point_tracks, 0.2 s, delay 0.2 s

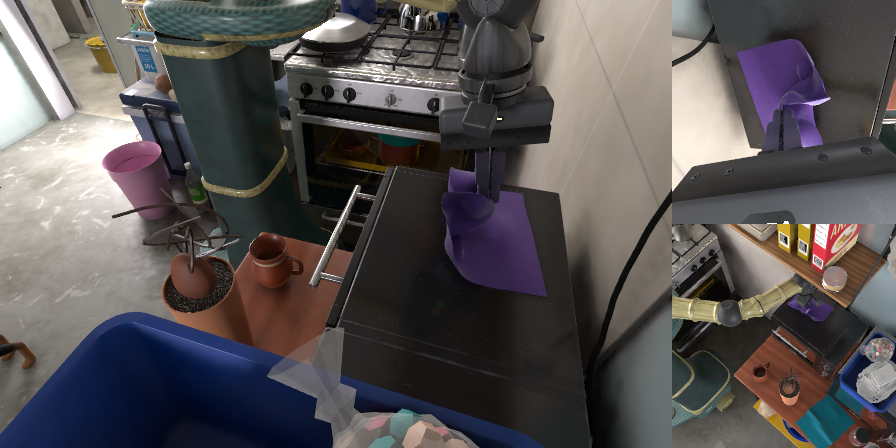R 192 -41 475, 20 79 58, -96 2 29, 2. Camera 1409, -3 -71 -70
0: (491.7, 97.3, 0.405)
1: (496.9, 190.3, 0.472)
2: (477.9, 191.1, 0.479)

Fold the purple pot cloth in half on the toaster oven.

0: (494.8, 108.2, 0.414)
1: (505.8, 197.9, 0.477)
2: (488.8, 199.4, 0.484)
